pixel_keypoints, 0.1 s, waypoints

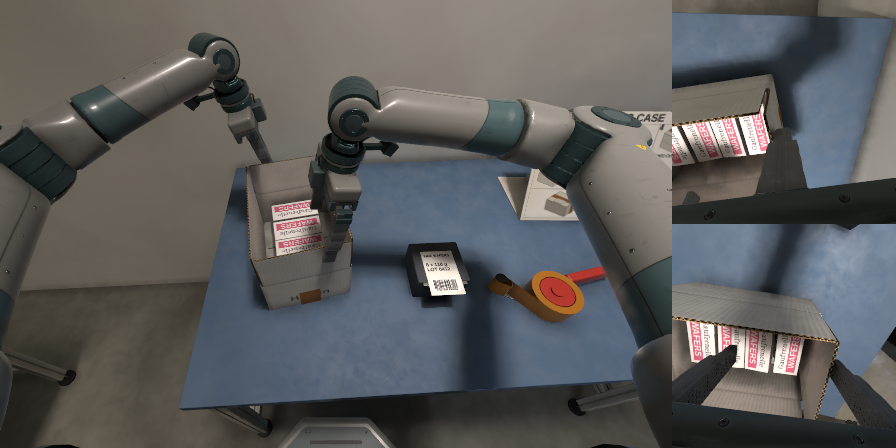R -28 9 608, -20 66 72, 22 75 -62, 128. L -167 -147 739, 20 59 78, -22 -75 62, 0. Base. Head 0 50. Camera 1456, 0 -64 -77

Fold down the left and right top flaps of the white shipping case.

R494425529478455524490534528 L413371472434426476435435475 B500499500 E499500
